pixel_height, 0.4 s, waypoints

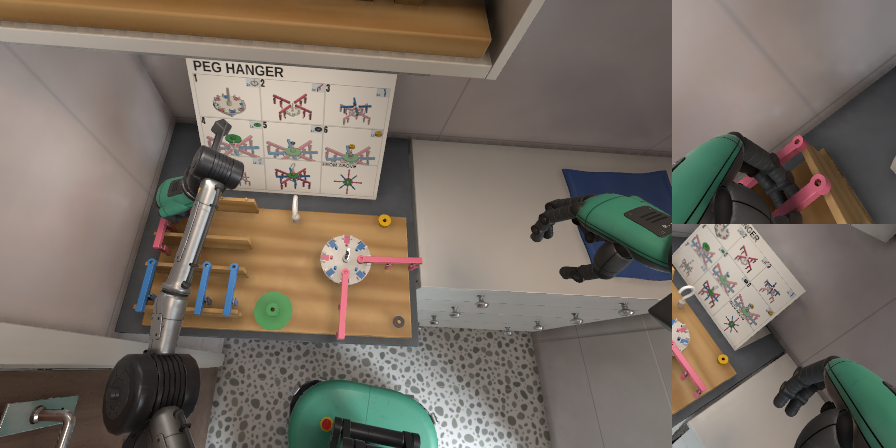R 315 399 140, 1 100 -1, -33 2 94, 40, tips 15 19 124, 23 74 125, 7 74 125, -10 41 66, -22 39 60. L -268 649 306, -2 100 -1, 100 2 -5, 7, tips 15 -34 124, 23 -56 125, 7 -55 125, -9 -40 58, -21 -40 53. Base. Camera 747, 5 92 40, 100 -6 0

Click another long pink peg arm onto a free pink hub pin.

R556251348500500500499t500500500i500499500m500500500r500500500l500500500 L193204122500500500493t502480493i498509496m499510495r499498498l500500499
